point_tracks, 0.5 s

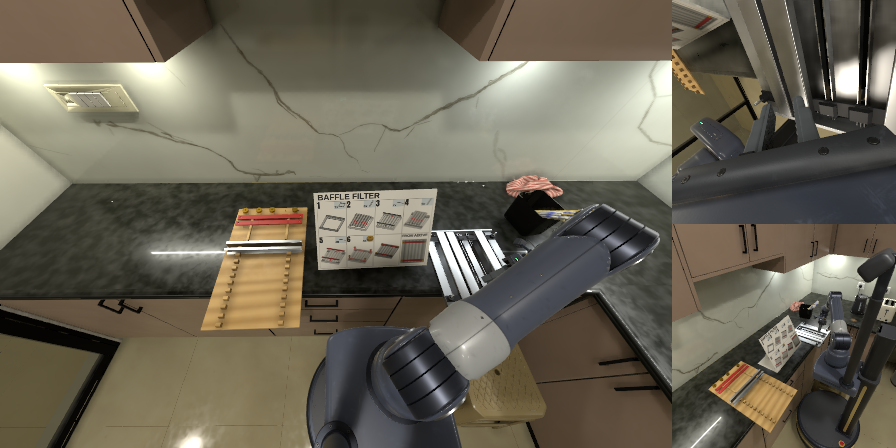R 508 187 747, -66 54 52, 75 38 54, 24. Base. Head 0 52. Camera 787, 0 -62 -78
0: (527.1, 262.8, 0.685)
1: (484.8, 277.4, 0.735)
2: (489.8, 280.6, 0.759)
base: (0.000, 0.000, 0.000)
head: (0.000, 0.899)

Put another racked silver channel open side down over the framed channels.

0: (489.9, 255.0, 0.674)
1: (454.2, 275.7, 0.729)
2: (460.2, 276.3, 0.750)
head: (-0.001, 0.898)
